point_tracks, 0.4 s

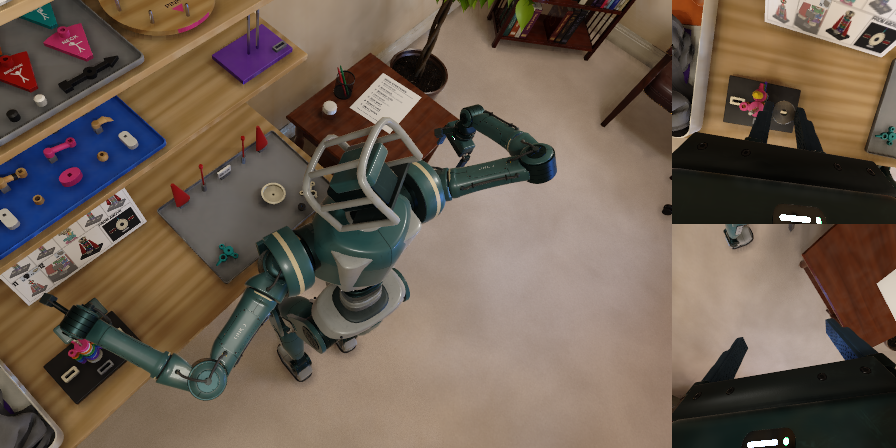R 385 -234 1691, -15 45 88, -39 -84 37, 110. L -641 241 1255, -43 15 89, 67 -61 42, 30. Base. Camera 1553, 15 -45 -88
0: (460.9, 132.8, 1.585)
1: (457.0, 169.7, 1.667)
2: (438.9, 139.4, 1.715)
10: (79.9, 319.8, 1.148)
11: (90.2, 311.6, 1.265)
12: (72.6, 325.3, 1.244)
base: (0.000, 0.000, 0.000)

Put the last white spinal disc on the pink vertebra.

0: (460.8, 132.9, 1.585)
1: (457.0, 169.7, 1.667)
2: (438.9, 139.4, 1.715)
10: (66.2, 338.1, 1.131)
11: (72.1, 332.7, 1.242)
12: (65.0, 338.5, 1.233)
